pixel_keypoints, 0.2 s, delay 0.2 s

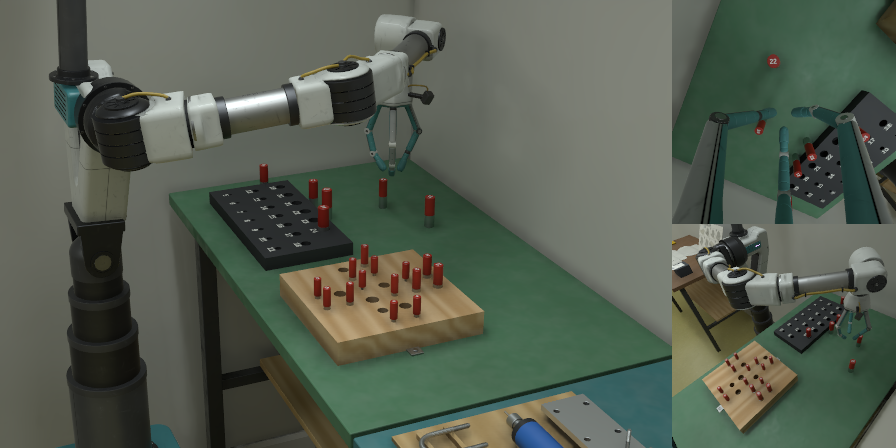R 120 -121 2355, 0 92 40, -89 18 -42, 27, tips 0 -20 200, 17 10 199, -17 10 199. Base. Camera 1819, 0 -92 -40

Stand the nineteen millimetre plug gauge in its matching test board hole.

R548337533555412532539416533t500500500i499500500m500500500 B500500500
